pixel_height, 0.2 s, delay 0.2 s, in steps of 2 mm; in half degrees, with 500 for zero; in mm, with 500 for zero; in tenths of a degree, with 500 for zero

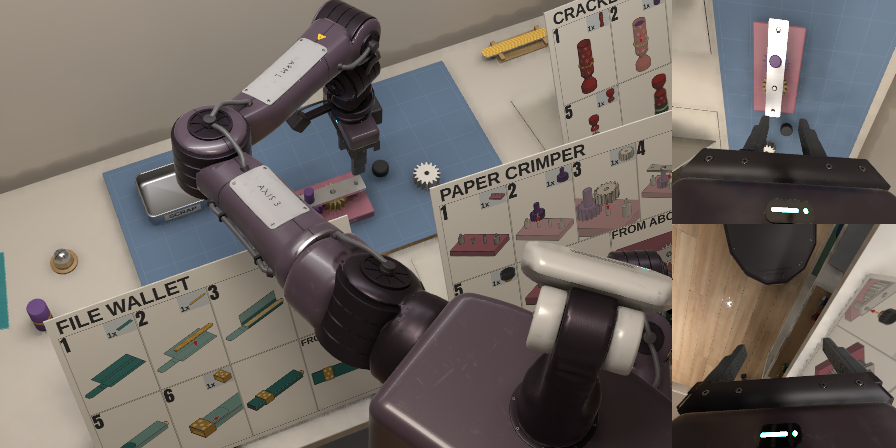R 343 1433 666, 0 100 0, -79 0 61, 110. L -6 1434 1004, 0 100 0, -38 0 92, 42. Base. Camera 2345, -2 85 52, 100 2 0

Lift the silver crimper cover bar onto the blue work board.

R602349456500500500500 L303179455500501500502 B500500500
